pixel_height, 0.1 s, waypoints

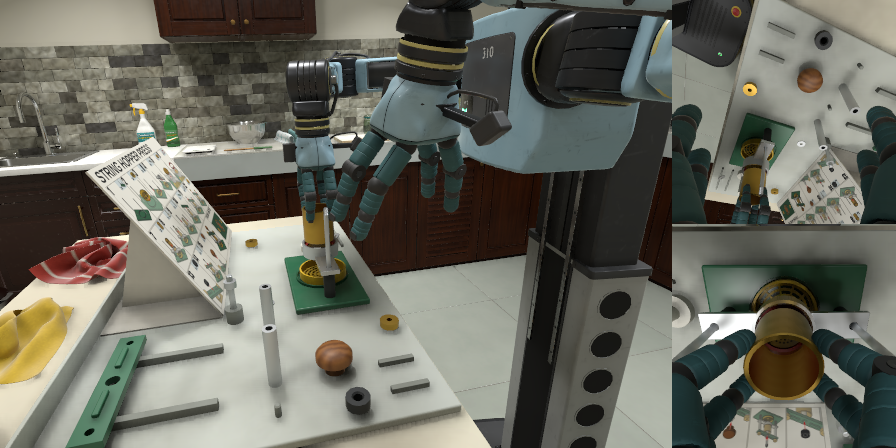R -43 215 683, 0 100 0, 22 0 -98, 38, tips 19 -27 130, 19 27 131, -19 28 131, -19 -28 131. L 63 126 404, -15 97 22, -83 0 -56, 112, tips 18 66 131, 19 -66 131, -19 -66 131, -19 66 131. Base. Camera 377, -1 34 94, 100 4 0

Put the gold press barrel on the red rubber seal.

R317209161500499501486t500519494i502471488m502471489r502529489 L398204250t500500500i500501500m500501500r500499500 B501500500
